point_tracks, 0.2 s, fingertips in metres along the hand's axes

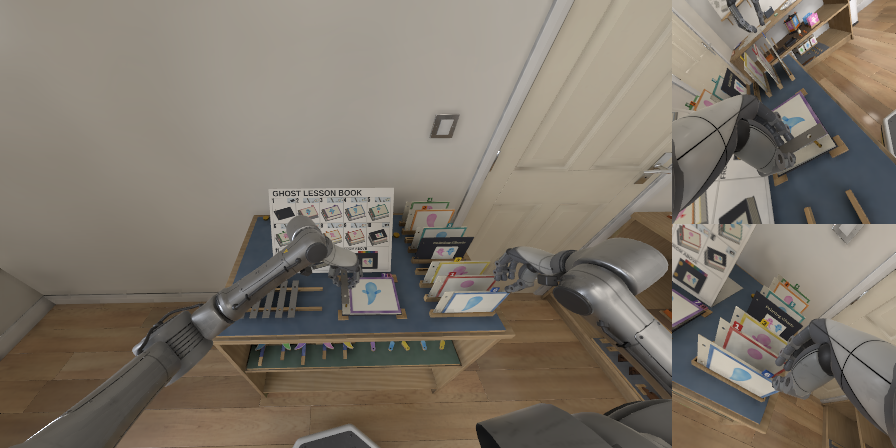R 440 151 581, 0 75 66, -2 -66 75, 18, tips 16 34 134, 25 67 136, 7 68 136, -11 69 131. L 27 182 694, 0 75 66, -100 4 -5, 17, tips 16 -34 134, 26 -66 136, 7 -67 135, -11 -46 60. Base. Head -12 41. Camera 1475, 0 -75 -66
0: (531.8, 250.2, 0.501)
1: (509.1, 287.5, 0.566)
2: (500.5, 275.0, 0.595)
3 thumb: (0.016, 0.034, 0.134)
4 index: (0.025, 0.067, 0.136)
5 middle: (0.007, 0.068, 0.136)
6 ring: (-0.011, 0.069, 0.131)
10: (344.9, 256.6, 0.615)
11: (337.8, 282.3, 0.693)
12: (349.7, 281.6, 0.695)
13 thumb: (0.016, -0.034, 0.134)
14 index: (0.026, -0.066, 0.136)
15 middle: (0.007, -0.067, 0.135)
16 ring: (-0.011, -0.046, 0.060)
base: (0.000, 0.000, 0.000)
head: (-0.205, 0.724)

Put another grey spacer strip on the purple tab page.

0: (531.7, 250.2, 0.501)
1: (509.0, 287.5, 0.566)
2: (500.4, 275.0, 0.595)
3 thumb: (0.015, 0.034, 0.135)
4 index: (0.025, 0.068, 0.136)
10: (346.3, 257.6, 0.617)
11: (341.6, 282.8, 0.696)
12: (348.7, 282.4, 0.697)
13 thumb: (0.017, -0.043, 0.132)
14 index: (0.025, -0.062, 0.134)
15 middle: (0.006, -0.064, 0.133)
